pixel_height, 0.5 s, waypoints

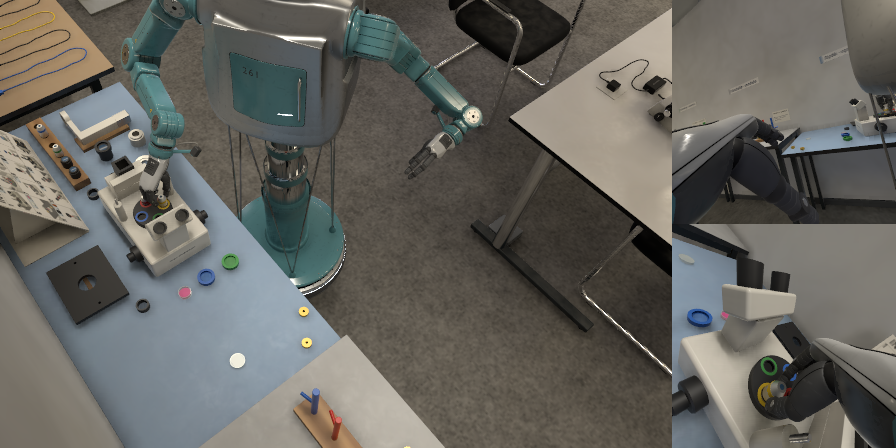R -408 1349 943, 2 100 -1, -55 1 -84, 13, tips 16 26 125, 15 64 126, 7 45 70. L 295 1320 1065, -68 67 -28, 21 55 80, 96, tips 15 12 123, 21 -106 124, 4 -106 125. Base. Camera 1471, 5 84 54, 100 -6 0

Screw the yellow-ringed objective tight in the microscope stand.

R159198122500500500492t484507500i515494500m500500500 L410166150 B500500500
